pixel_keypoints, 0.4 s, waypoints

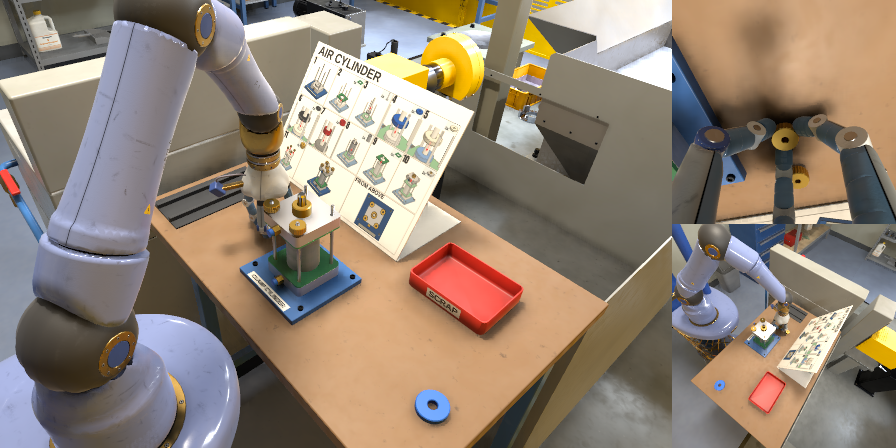R -134 4 982, -3 77 64, 8 -63 77, 21, tips 0 -17 146, 17 9 146, -17 10 146. Base. Camera 646, 3 -77 -64

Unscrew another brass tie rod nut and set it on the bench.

R428427499430513497434490502t500496500i503501501m497502501 B500500500
